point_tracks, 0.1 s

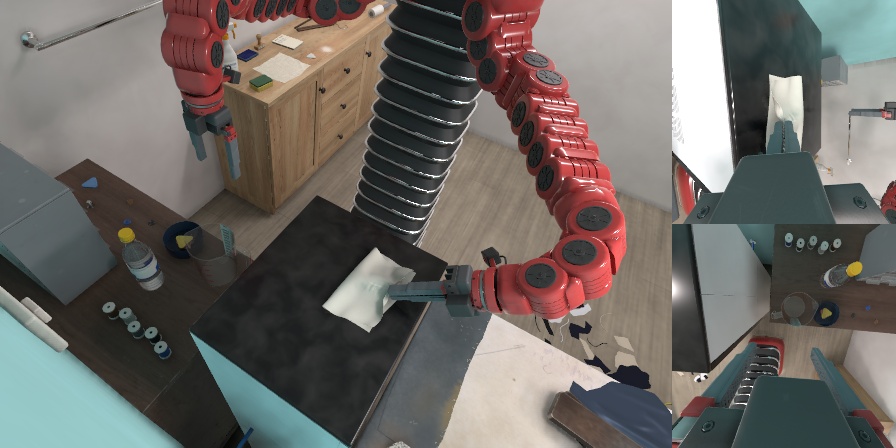R -239 -123 774, -7 63 77, -84 -45 29, 80. L 107 121 676, -82 12 55, -45 -74 -50, 2. Camera 1102, 7 -63 -77
0: (205.8, 111.5, 0.682)
1: (235.8, 172.4, 0.760)
2: (198.6, 152.3, 0.789)
10: (464.3, 289.8, 0.609)
11: (393.4, 287.4, 0.671)
12: (397.9, 295.4, 0.681)

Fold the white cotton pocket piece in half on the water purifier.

0: (205.8, 111.4, 0.682)
1: (235.8, 172.3, 0.760)
2: (198.6, 152.2, 0.789)
10: (465.9, 290.1, 0.610)
11: (394.7, 289.3, 0.670)
12: (398.9, 296.7, 0.680)
